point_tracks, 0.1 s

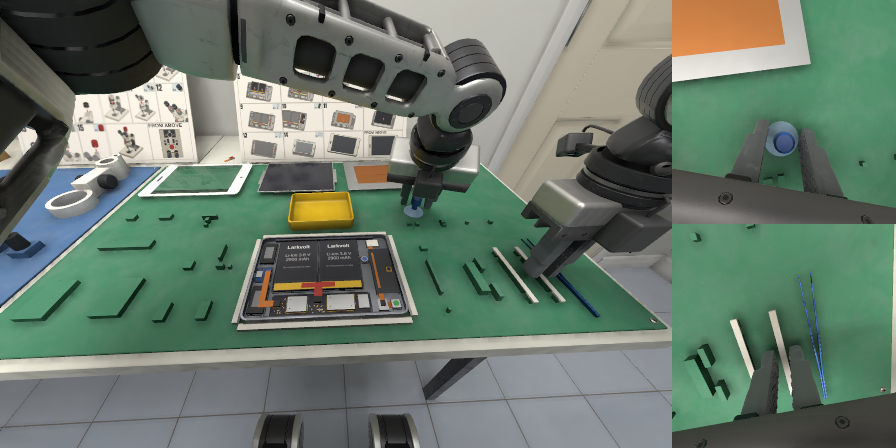R 276 57 299, 1 75 66, 100 -3 3, 13. L 145 -44 404, 13 41 90, 96 19 -22, 30. Base. Head 0 41. Camera 261, 0 -75 -66
0: (615.0, 188.8, 0.220)
1: (529.5, 265.9, 0.299)
2: (553.3, 264.9, 0.300)
10: (433.4, 152.0, 0.296)
11: (430.2, 200.8, 0.398)
12: (401.4, 196.1, 0.409)
base: (0.000, 0.000, 0.000)
head: (0.000, 0.722)

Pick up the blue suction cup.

0: (615.2, 188.6, 0.220)
1: (529.5, 265.8, 0.298)
2: (553.4, 264.8, 0.299)
10: (433.4, 153.0, 0.296)
11: (421.3, 200.0, 0.402)
12: (409.9, 198.1, 0.407)
